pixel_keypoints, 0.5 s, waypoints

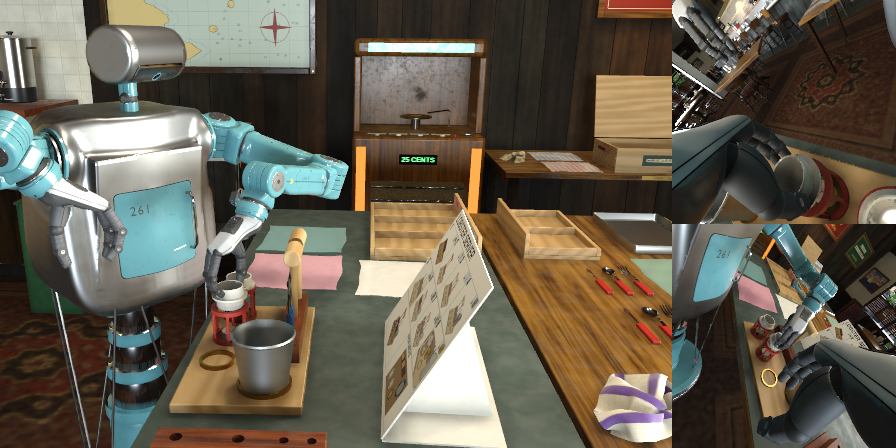R -400 50 1008, -1 96 28, 76 -18 63, 50, tips 16 14 125, 21 80 126, 4 79 125. L -212 119 1231, 1 96 28, 57 -24 79, 47, tips 16 -15 124, 21 -76 125, 4 -77 125. Base. Camera 601, 1 -96 -28

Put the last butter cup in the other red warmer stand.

R244436500228551498275538501t500500500m500500500 L388509502400589498383602507t499488499i500507499m500505499 B500500500
